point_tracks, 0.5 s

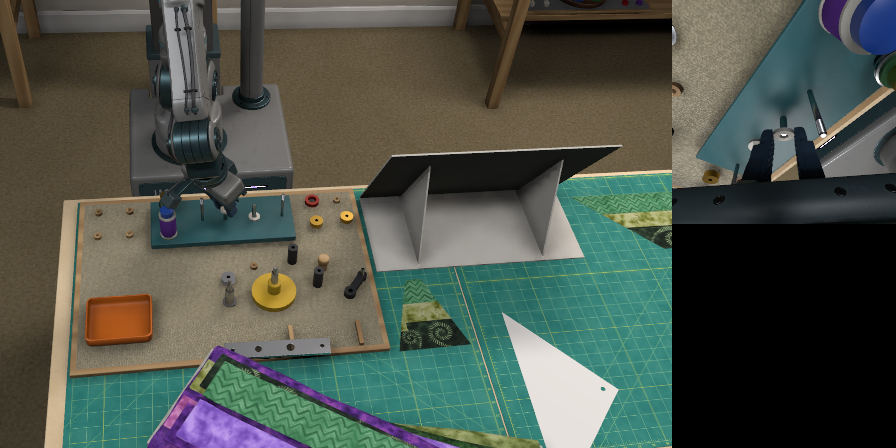R -208 -34 1567, 11 46 88, -78 -51 36, 20. Base. Camera 1223, 9 -66 -74
0: (209.3, 172.5, 1.461)
1: (232.5, 210.5, 1.560)
2: (216.8, 199.8, 1.574)
base: (0.000, 0.000, 0.000)

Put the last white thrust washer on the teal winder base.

0: (210.0, 173.5, 1.464)
1: (232.5, 211.0, 1.563)
2: (218.0, 201.1, 1.576)
